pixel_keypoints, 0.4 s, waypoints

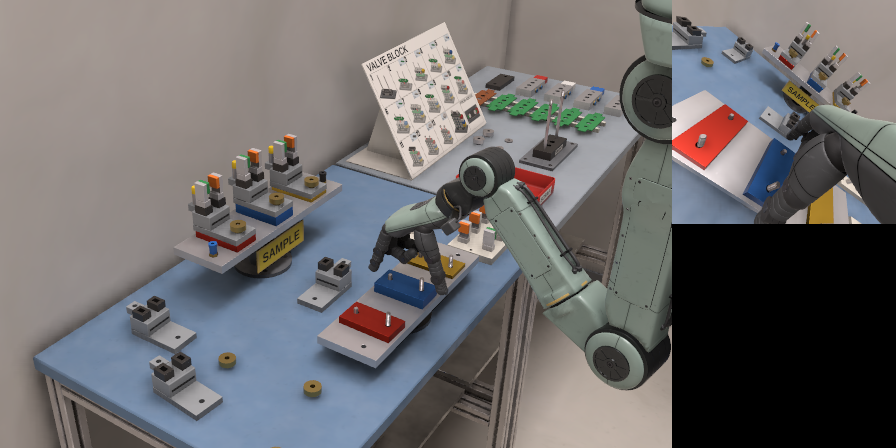R 127 90 1469, 0 86 50, -84 -28 48, 83, tips 19 -13 148, 21 124 149, 8 54 101, -13 48 79. Base. Camera 1763, 0 -87 -50

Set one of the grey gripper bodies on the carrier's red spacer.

R571486499593586500546561499t500501501i498495501m500498488r500500500 B500500500
